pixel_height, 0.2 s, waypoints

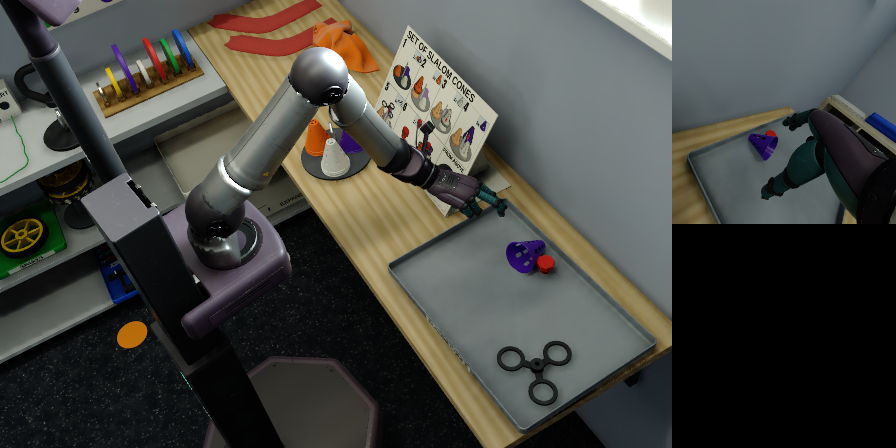R 118 1267 1079, 36 93 4, 82 -29 -49, 96, tips 15 -10 124, 24 104 125, 7 104 126, -10 40 66, -21 39 60. Base. Camera 1434, -12 76 64, 99 16 0

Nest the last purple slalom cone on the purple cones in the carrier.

R497213160488517499500t500500500i500500500m500500500r500500499l500500500
